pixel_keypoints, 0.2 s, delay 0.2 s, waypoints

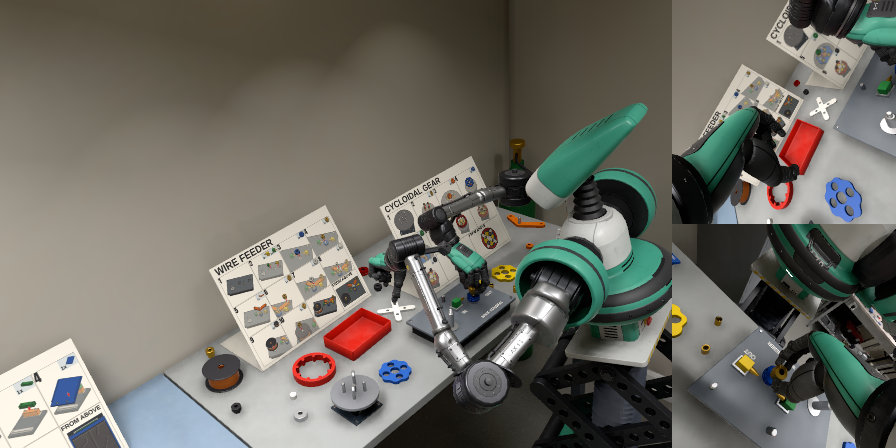R 371 170 1864, 12 87 47, 81 19 -56, 19, tips 16 29 124, 24 63 126, 6 63 125, -10 40 66, -22 40 59. L 134 162 1696, -4 85 53, 26 52 -81, 33, tips 15 -14 124, 15 -79 126, 7 -44 74, -10 -41 66, -21 -39 59. Base. Camera 1169, -12 -87 -48

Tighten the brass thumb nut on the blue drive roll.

R634535500631589498639593503t502529488i498485494m500490495r500500495l501500497 L557535500557607498550585502t500500501i500500500m500499499r500500500l500500499 B500501500
